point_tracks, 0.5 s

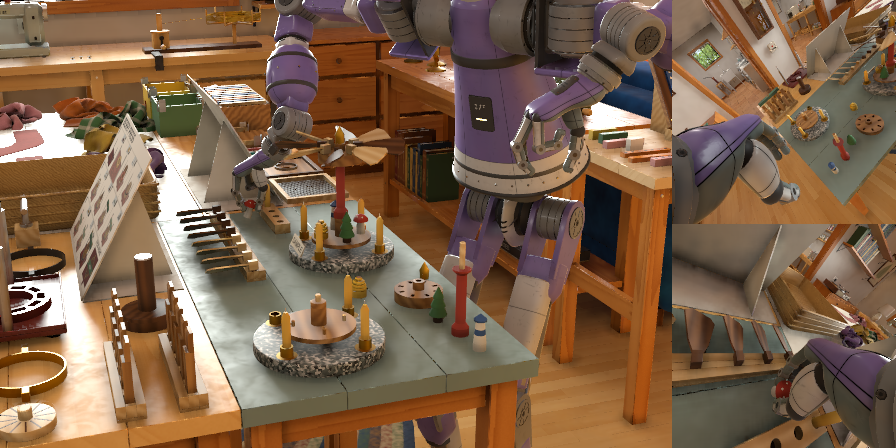R -195 -42 2156, 1 95 33, -91 -12 39, 17, tips 14 30 125, 24 60 126, 6 64 126, -10 42 57. L 317 -89 1406, 1 95 32, 100 -3 4, 44, tips 15 -17 124, 23 -76 125, 6 -76 126, -10 -40 66. Base. Camera 701, -2 -95 -32
0: (247.5, 153.5, 2.117)
1: (257.0, 205.3, 2.148)
2: (242.6, 203.5, 2.163)
3: (0.014, 0.030, 0.125)
4: (0.024, 0.060, 0.126)
5: (0.006, 0.064, 0.126)
6: (-0.010, 0.042, 0.057)
10: (552.3, 83.2, 1.367)
11: (568.6, 162.8, 1.407)
12: (526.3, 163.9, 1.404)
13: (0.015, -0.017, 0.124)
14: (0.023, -0.076, 0.125)
15: (0.006, -0.076, 0.126)
16: (-0.010, -0.040, 0.066)
base: (0.000, 0.000, 0.000)

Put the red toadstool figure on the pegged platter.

0: (230.6, 122.2, 2.029)
1: (237.7, 176.4, 2.064)
2: (229.1, 175.4, 2.072)
3: (0.016, 0.043, 0.122)
4: (0.023, 0.055, 0.124)
5: (0.005, 0.056, 0.123)
6: (-0.010, 0.043, 0.056)
10: (552.6, 83.3, 1.367)
11: (568.7, 162.9, 1.407)
12: (526.4, 164.0, 1.404)
14: (0.023, -0.076, 0.126)
16: (-0.010, -0.040, 0.065)
